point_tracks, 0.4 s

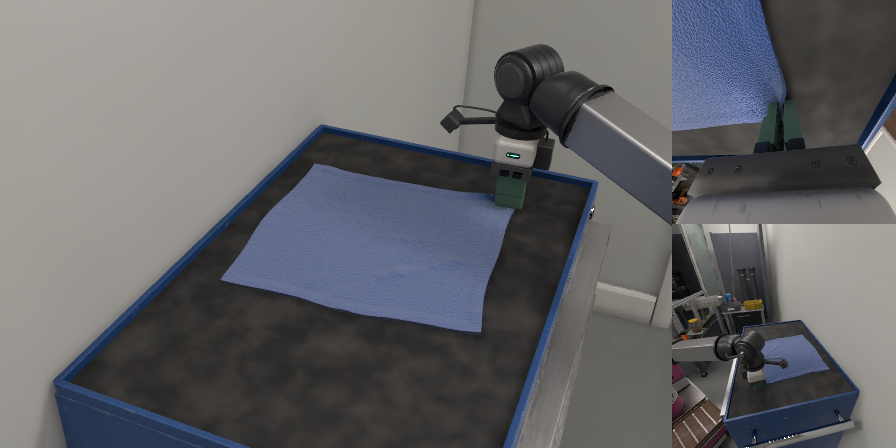R 250 -39 1169, -3 86 51, 33 -47 82, 6. Camera 610, 2 -84 -54
0: (521.0, 118.2, 1.108)
1: (507.5, 199.6, 1.158)
2: (510.3, 191.7, 1.179)

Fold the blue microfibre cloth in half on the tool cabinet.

0: (520.7, 119.7, 1.106)
1: (507.2, 201.2, 1.156)
2: (510.0, 193.1, 1.178)
